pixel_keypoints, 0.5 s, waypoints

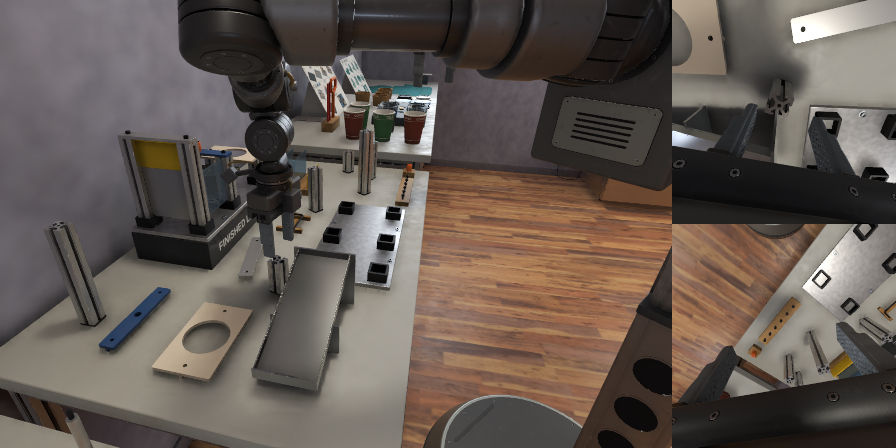R 247 -364 987, 0 88 47, -79 29 -54, 110. L -110 35 756, 0 88 47, 41 -43 80, 58. Base. Camera 1301, 1 -88 -47

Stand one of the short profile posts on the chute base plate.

R602205500 L437451499453522497428550502
